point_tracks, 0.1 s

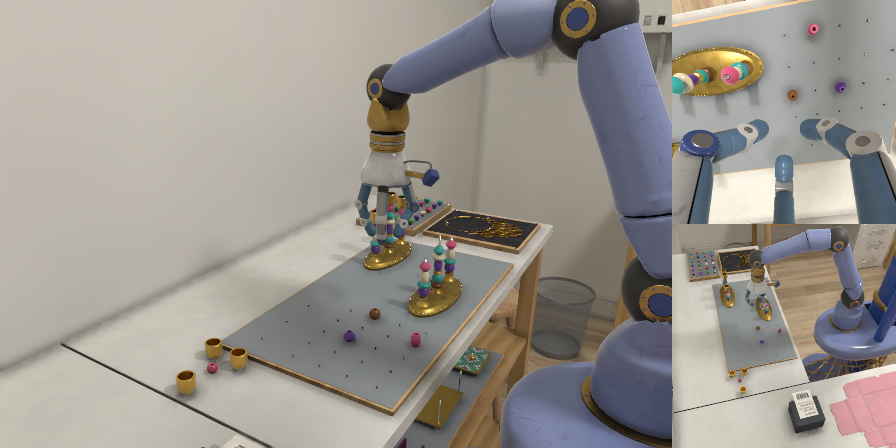R 86 14 965, 0 94 33, -95 10 -30, 34, tips 0 -25 147, 22 13 147, -22 13 146. Base. Camera 1330, 0 -94 -33
0: (385.4, 164.8, 0.925)
1: (396.8, 229.0, 0.973)
2: (369.0, 232.2, 0.957)
3: (0.000, -0.025, 0.147)
4: (0.022, 0.013, 0.147)
5: (-0.022, 0.013, 0.146)
base: (0.000, 0.000, 0.000)

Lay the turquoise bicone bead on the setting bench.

0: (408.1, 158.6, 0.950)
1: (418.2, 221.0, 0.999)
2: (392.4, 224.9, 0.980)
4: (0.022, 0.012, 0.147)
